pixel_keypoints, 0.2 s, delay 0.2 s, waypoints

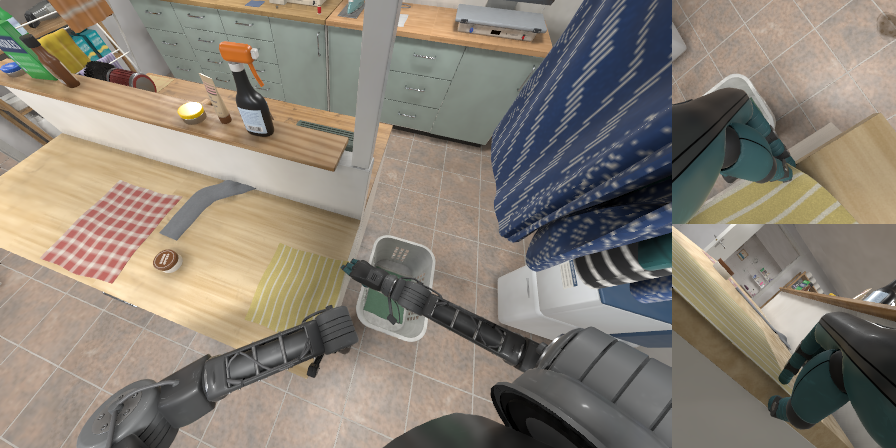R 41 154 744, -45 -3 89, -75 -53 -39, 6, tips 16 34 123, 15 66 125, 7 43 66, -10 42 59. L -38 319 633, -58 22 79, -75 -52 -40, 0, tips 10 -44 125, 17 -51 125, 6 -45 63, -11 -43 56. Base. Camera 722, 0 -50 -87

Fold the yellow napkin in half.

R531580499512568497508565503t500502500i501493499m500500500r500500500 L512680501t506481493i503520491m500500501r500500500 B500500500
